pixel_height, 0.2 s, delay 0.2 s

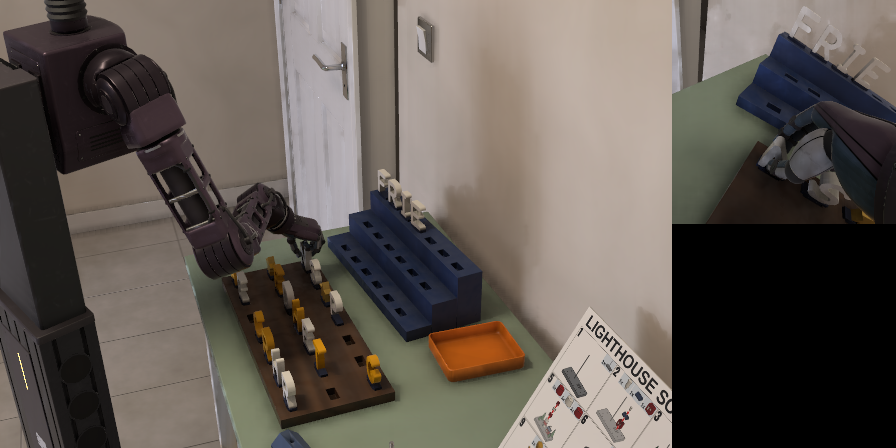R -110 1002 1691, -1 98 21, 95 -5 32, 15, tips 13 25 105, 20 53 105, 6 52 106, -9 34 55, -18 33 50. Base. Camera 1063, -2 48 87, 100 4 0

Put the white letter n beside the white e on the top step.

R304250061500500500485t500503500i500494500m500495500r500500500l500500500 B500500500
